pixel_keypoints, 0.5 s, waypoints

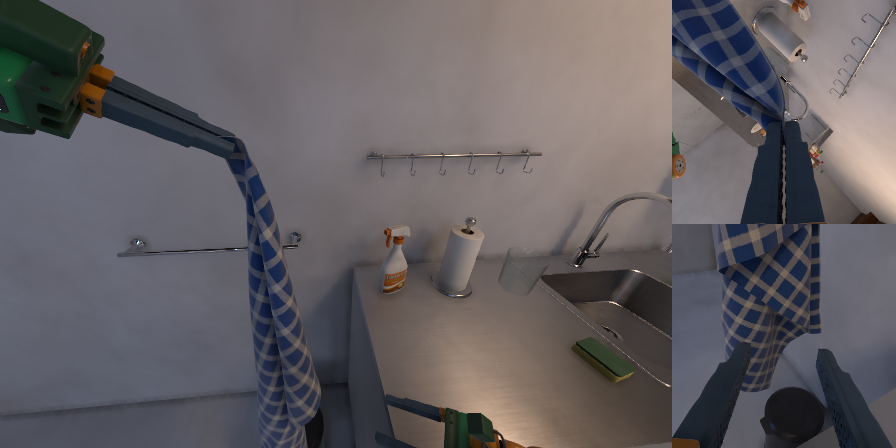R 96 362 416, -85 10 52, 45 -40 80, 54. L -122 -86 238, 74 22 63, -10 -90 42, 2. Head -5 28. Camera 1529, 0 -88 -47

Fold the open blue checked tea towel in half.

R623830500545824499555759500 L206276552383348463378379464
